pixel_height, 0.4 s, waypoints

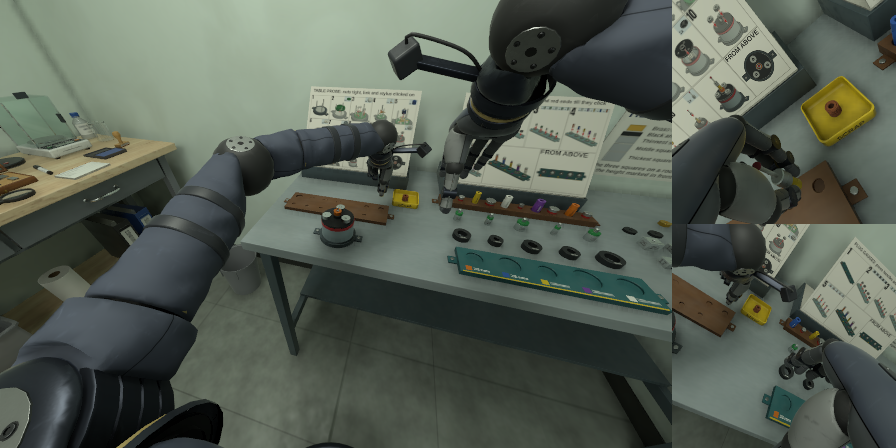R 179 179 321, 0 100 0, 37 0 93, 96, tips 15 -12 123, 21 106 124, 4 106 125, -13 107 122, -28 104 102. L 146 360 621, 0 100 0, -27 0 -96, 5, tips 16 -37 124, 24 -57 125, 6 -56 125, -9 -40 60, -21 -40 54. Camera 448, 0 62 78, 100 0 0

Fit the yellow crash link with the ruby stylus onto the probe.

R446185270 L364185130500500500495t501480492i498510496m499510495r499499497l500499497
